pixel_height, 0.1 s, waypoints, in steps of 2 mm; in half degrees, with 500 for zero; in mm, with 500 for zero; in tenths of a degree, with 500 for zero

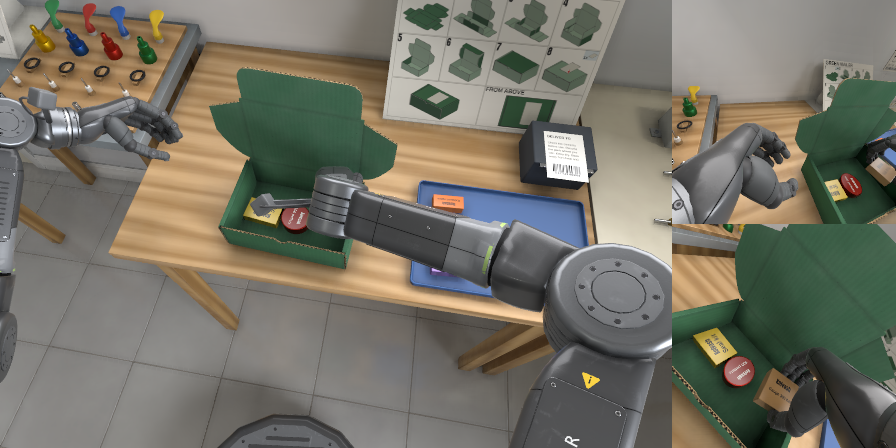R -21 644 363, 0 100 0, -1 0 100, 45, tips 15 15 124, 21 75 125, 4 75 126, -12 75 122, -27 71 109. L -301 561 450, 70 69 -17, -24 0 -97, 30, tips 15 -24 124, 21 -69 125, 4 -69 125, -12 -70 122, -27 -71 109. Base. Camera 1528, -1 89 46, 100 1 0

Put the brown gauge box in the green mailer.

R328221417500500500486t501519497i500491498m500493499r500497500l500501500 L167143484i500500499m500500500r500500500l500500500 B500500500
